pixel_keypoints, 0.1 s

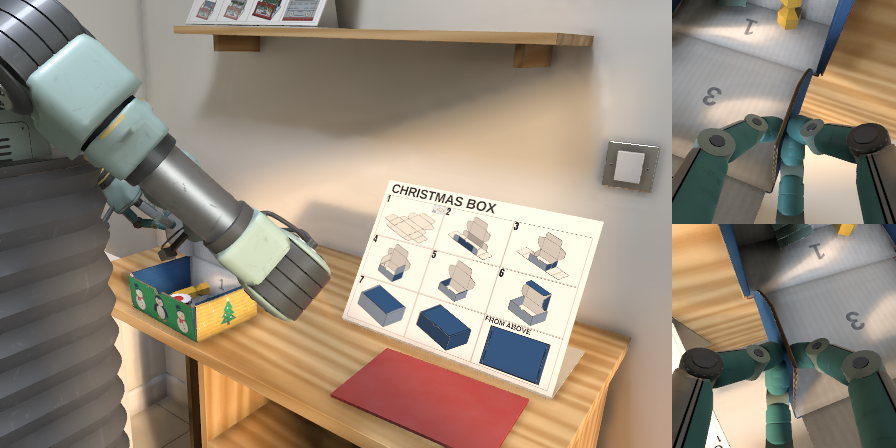R -201 36 1076, 21 45 87, -31 -81 49, 1, tips 0 -9 143, 7 6 143, -7 -2 140. L -348 -4 1188, 60 56 57, -79 51 34, 2, tips 0 11 144, 6 -4 146, -7 4 143. Base. Camera 540, 3 -95 -31

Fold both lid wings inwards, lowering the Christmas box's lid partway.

R355513488387553492383535493t500514492i482487486m517497491 L274468489321516494331504489t500485491i477514481m523505485 B500500500
